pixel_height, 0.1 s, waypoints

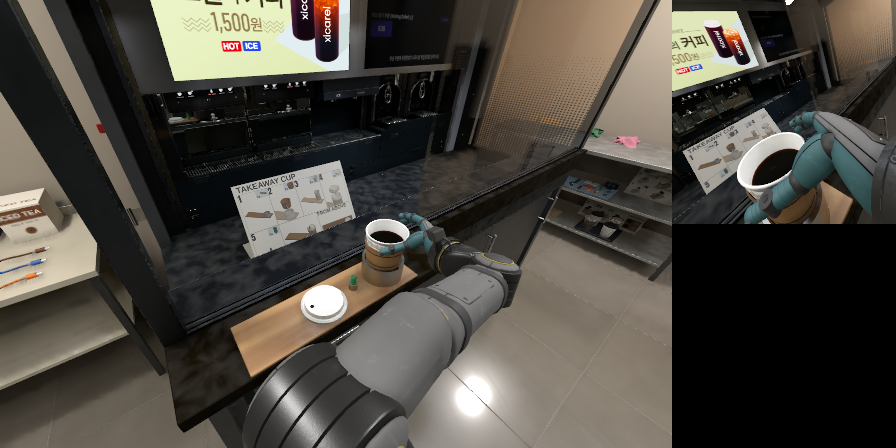R 116 335 455, -81 37 46, 47 -7 88, 81, tips 13 -23 96, 18 101 97, 3 102 98. Base. Camera 652, 0 56 83, 100 0 0

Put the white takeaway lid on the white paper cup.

R410226350492499494500t499499500i500500500m500501500 B500500500
